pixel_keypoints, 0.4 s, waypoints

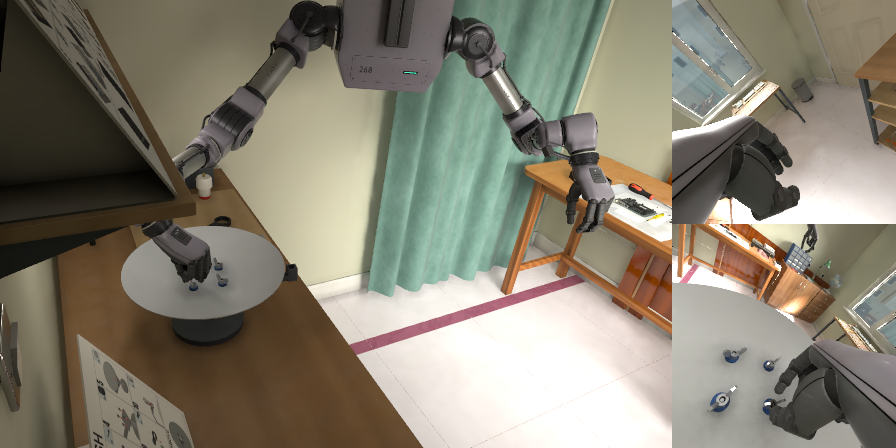R -316 119 1117, -9 86 51, 99 13 -6, 6, tips 15 32 124, 22 62 125, 5 44 74, -11 40 66, -27 37 60. L 572 -1 1199, -9 86 50, -28 -50 82, 23, tips 15 -28 124, 22 -66 125, 5 -65 125, -11 -40 66, -27 -38 60. Base. Camera 857, 9 -86 -50

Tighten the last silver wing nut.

R353514502353580506359585499t500502500i500498500m500500501r500500500l500501500 L755430500731490503745506498t500500500i500500500m500500500r500500500l500500500 B500500500
